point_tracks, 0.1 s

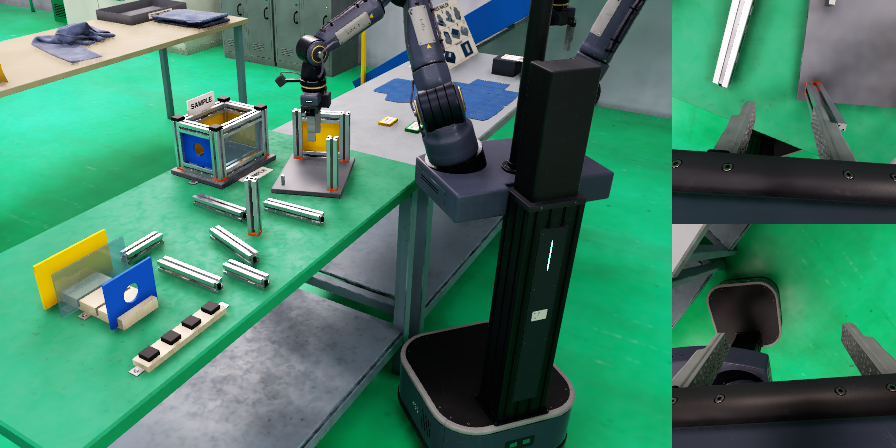R 663 -546 2082, 0 88 48, 95 -15 26, 110. L -59 -250 1834, 1 87 49, 18 -48 86, 54. Base. Camera 888, 0 -87 -49
0: (555.1, 6.8, 2.024)
1: (530.6, 48.4, 2.065)
2: (567.2, 45.1, 2.099)
10: (312.3, 88.8, 1.776)
11: (316.2, 126.7, 1.866)
12: (310.6, 136.5, 1.802)
base: (0.000, 0.000, 0.000)

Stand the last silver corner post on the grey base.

10: (297.9, 94.4, 1.740)
11: (302.4, 132.8, 1.830)
12: (296.2, 143.0, 1.766)
